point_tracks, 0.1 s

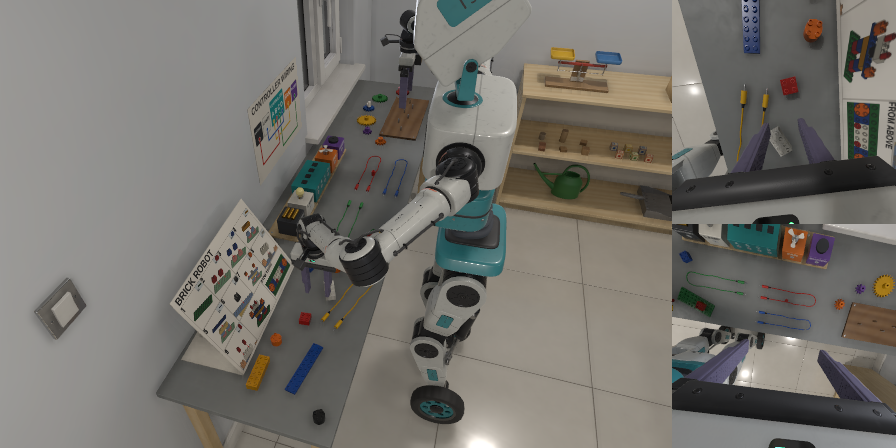R 251 -462 1700, 3 74 67, 27 -65 71, 128. L -54 198 1423, 3 74 67, -96 -16 22, 52. Base. Camera 1897, -3 -74 -67
0: (407.2, 62.4, 1.620)
1: (401.2, 104.4, 1.648)
2: (408.0, 85.7, 1.753)
10: (314.5, 261.5, 1.343)
11: (305.7, 286.5, 1.431)
12: (328.3, 291.2, 1.415)
base: (0.000, 0.000, 0.000)

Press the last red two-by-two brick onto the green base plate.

10: (304.4, 272.0, 1.311)
11: (295.7, 297.6, 1.398)
12: (319.2, 301.3, 1.385)
